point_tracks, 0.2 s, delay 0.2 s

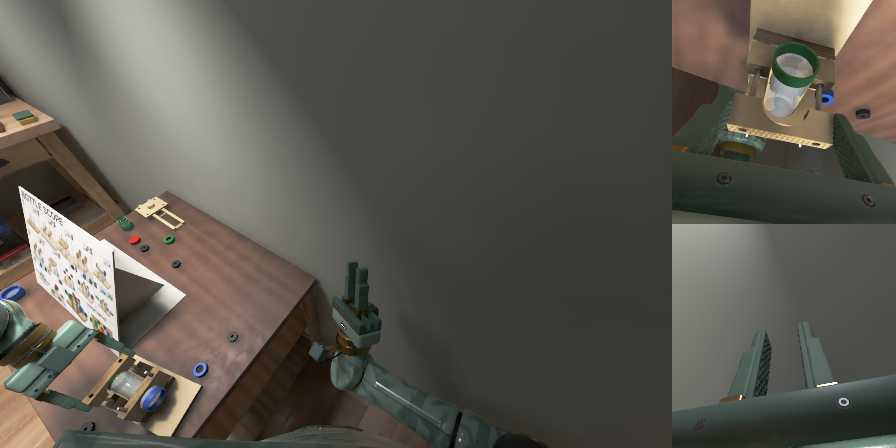R 39 88 472, 3 -98 -19, 42 18 -89, 26. L -449 301 498, 53 69 49, 32 -70 64, 85. Base. Head 3 48. Camera 1445, 0 -67 -74
0: (353.3, 328.5, 0.495)
1: (350.2, 266.1, 0.492)
2: (362.3, 274.7, 0.452)
10: (38.7, 348.9, 0.439)
11: (128.7, 349.2, 0.531)
12: (80.3, 407.7, 0.464)
base: (0.000, 0.000, 0.000)
head: (0.052, 0.833)

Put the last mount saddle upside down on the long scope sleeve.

0: (353.3, 328.4, 0.495)
1: (350.2, 266.1, 0.493)
2: (362.3, 274.7, 0.452)
10: (54.2, 354.0, 0.463)
11: (135.9, 355.7, 0.552)
12: (95.4, 406.6, 0.491)
